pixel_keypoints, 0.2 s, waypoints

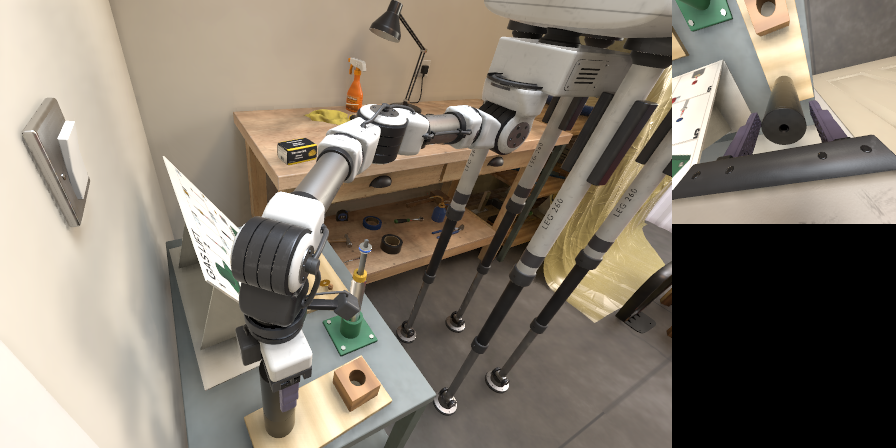R -80 209 438, -9 80 59, 44 56 -70, 68. Camera 593, 9 -80 -59

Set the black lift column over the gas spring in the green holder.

R441661538434696530453780534
